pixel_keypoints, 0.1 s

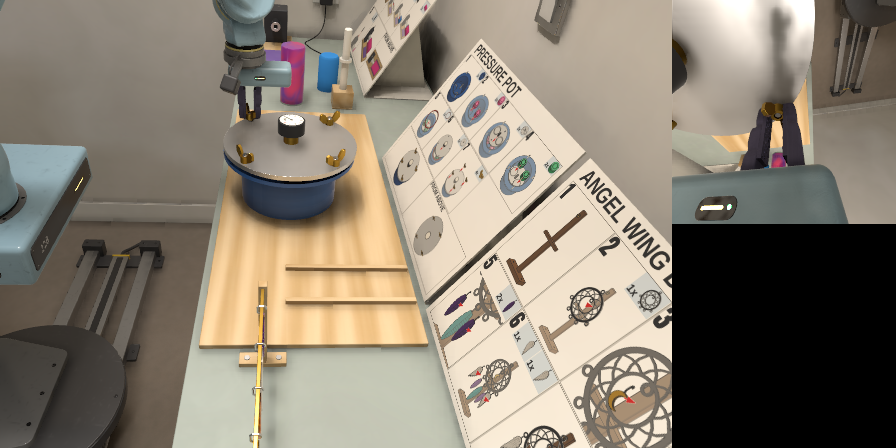R -160 -202 922, -8 79 60, -99 0 -14, 13. Base. Camera 549, 8 -79 -60

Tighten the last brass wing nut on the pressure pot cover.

R409228502416330499405328504 B500500500
